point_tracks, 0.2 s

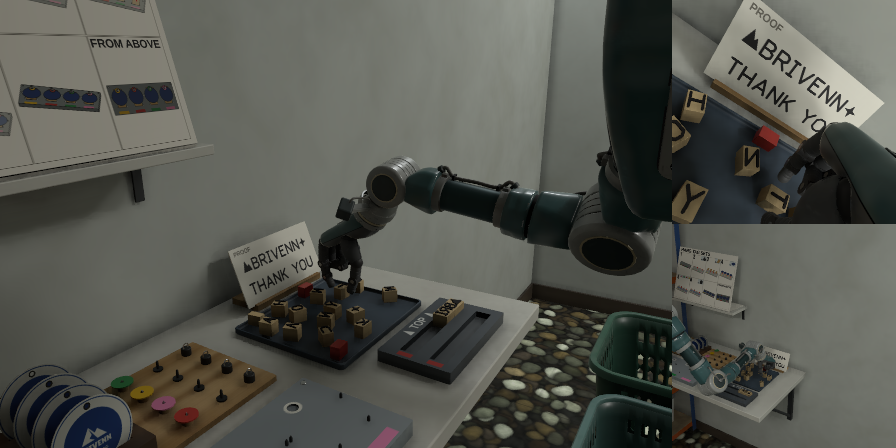R 9 106 968, 3 96 28, -76 -16 63, 17, tips 15 24 124, 15 70 126, 7 43 74, -10 40 66, -21 39 60. Base. Camera 412, -3 -96 -29
0: (338.1, 217.7, 0.934)
1: (347.9, 284.8, 0.956)
2: (331.9, 279.9, 0.980)
3: (0.015, 0.024, 0.124)
4: (0.015, 0.070, 0.126)
5: (0.007, 0.043, 0.074)
6: (-0.010, 0.040, 0.066)
7: (-0.021, 0.039, 0.060)
base: (0.000, 0.000, 0.000)

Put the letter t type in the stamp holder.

0: (338.6, 219.4, 0.935)
1: (348.4, 286.5, 0.957)
2: (332.3, 281.5, 0.981)
4: (0.015, 0.069, 0.125)
